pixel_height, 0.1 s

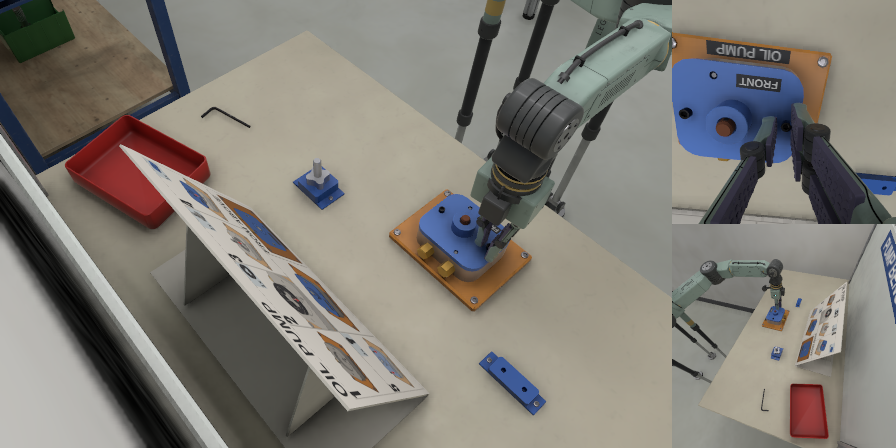R 222 689 449, 0 100 0, 74 0 -67, 13. Base. Camera 766, -1 82 57, 100 1 0

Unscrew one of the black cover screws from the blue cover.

R490239077500558500500
